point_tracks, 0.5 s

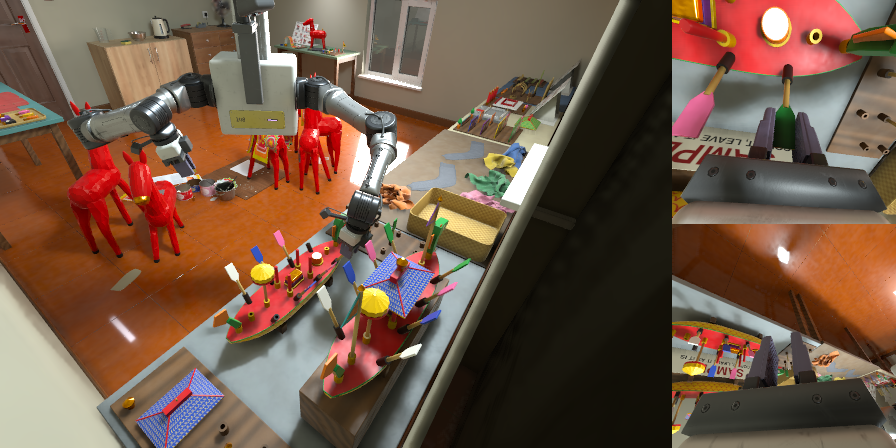R -440 -161 940, 19 67 71, -20 -69 70, 20. L 40 77 951, -19 70 68, 58 -48 66, 23. Base. Camera 1552, 4 -79 -62
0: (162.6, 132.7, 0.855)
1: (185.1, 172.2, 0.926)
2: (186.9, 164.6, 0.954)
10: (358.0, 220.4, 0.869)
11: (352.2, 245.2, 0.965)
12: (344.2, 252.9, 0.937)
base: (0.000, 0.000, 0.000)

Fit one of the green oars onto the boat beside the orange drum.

0: (162.7, 132.8, 0.855)
1: (185.3, 172.3, 0.927)
2: (187.1, 164.6, 0.955)
10: (358.0, 221.2, 0.870)
11: (353.9, 244.1, 0.973)
12: (342.6, 255.1, 0.932)
